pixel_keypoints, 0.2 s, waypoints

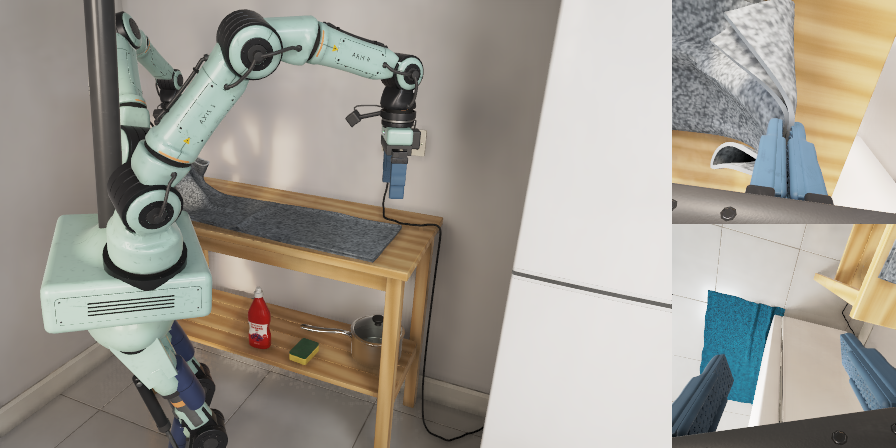R 117 -82 1057, -3 92 39, -4 -39 92, 94. L -523 -241 1675, -4 92 38, -92 -18 34, 6. Camera 1372, 3 -92 -38

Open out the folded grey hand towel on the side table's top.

R560353500559453499552427500 L325377534325427536333429534
